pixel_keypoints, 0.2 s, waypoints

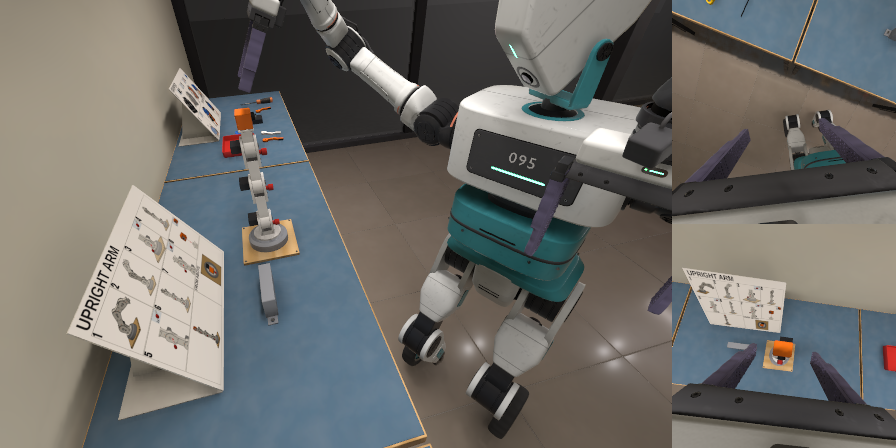R -201 -321 719, -38 79 48, -24 -59 77, 100. L 325 59 415, 3 79 62, -69 -43 58, 128. Base. Camera 654, -3 -79 -62

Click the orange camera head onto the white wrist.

done
